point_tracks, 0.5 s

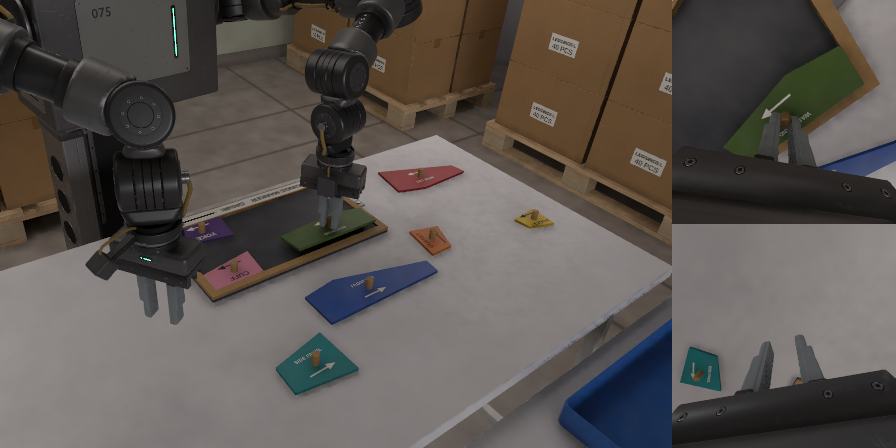R -237 119 842, -7 82 57, -95 -23 22, 28. L -12 -7 1157, -8 82 56, 95 23 -21, 11. Base. Camera 691, 8 -82 -57
0: (154.6, 238.7, 0.775)
1: (178.5, 313.7, 0.837)
2: (147.4, 304.4, 0.848)
10: (333.5, 163.6, 1.090)
11: (336.4, 221.2, 1.154)
12: (320.7, 217.4, 1.161)
base: (0.000, 0.000, 0.000)

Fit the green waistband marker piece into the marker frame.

0: (154.6, 238.6, 0.775)
1: (178.5, 313.5, 0.837)
2: (147.4, 304.3, 0.848)
10: (335.1, 165.5, 1.090)
11: (335.1, 222.4, 1.156)
12: (325.1, 219.9, 1.160)
